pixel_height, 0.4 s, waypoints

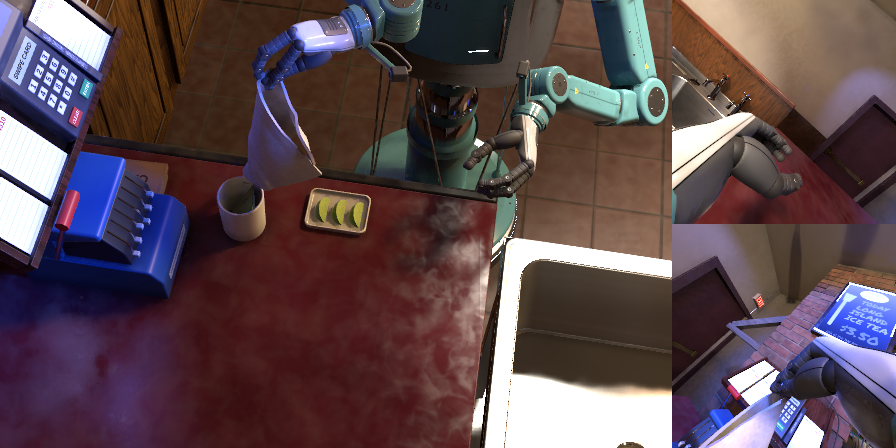R -99 1226 964, -74 58 -34, -53 -81 -24, 0, tips 12 49 123, 21 44 123, 4 59 125. L 236 1463 953, -89 8 -45, -45 0 89, 30, tips 15 -24 124, 21 -69 125, 4 -69 126. Camera 1612, 0 86 51, 100 0 0

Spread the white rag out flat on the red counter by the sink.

R311106362500499501501t508532482i497480489m501487495 L478173150t500500500m500500500
